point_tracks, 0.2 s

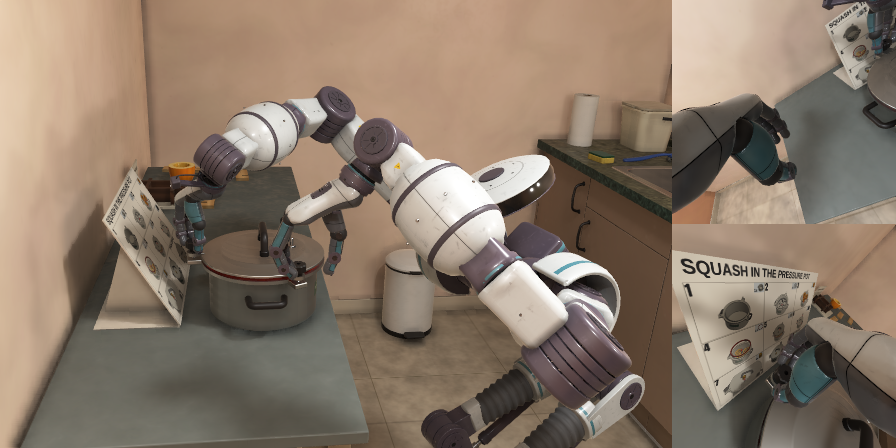R -333 40 1556, -4 94 35, -55 -31 78, 38, tips 21 28 153, 34 86 155, 8 86 155. L -46 75 1194, -4 94 34, 98 -2 18, 47, tips 22 -24 153, 34 -91 155, 9 -91 154. Base. Camera 762, 4 -94 -34
0: (189.9, 190.9, 1.514)
1: (196.7, 244.2, 1.533)
2: (187.3, 236.1, 1.578)
3: (0.021, 0.028, 0.153)
4: (0.034, 0.086, 0.155)
5: (0.008, 0.086, 0.155)
10: (311.0, 201.0, 1.154)
11: (327.5, 264.2, 1.201)
12: (290.6, 265.5, 1.188)
13: (0.022, -0.024, 0.153)
14: (0.034, -0.091, 0.155)
15: (0.009, -0.091, 0.154)
base: (0.000, 0.000, 0.000)

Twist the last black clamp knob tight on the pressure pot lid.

0: (189.9, 190.9, 1.514)
1: (197.0, 244.4, 1.533)
2: (187.1, 235.9, 1.579)
4: (0.034, 0.089, 0.155)
5: (0.009, 0.088, 0.155)
10: (311.0, 200.9, 1.154)
11: (327.6, 264.1, 1.201)
12: (290.5, 265.4, 1.189)
13: (0.021, -0.024, 0.153)
14: (0.034, -0.092, 0.155)
15: (0.009, -0.092, 0.154)
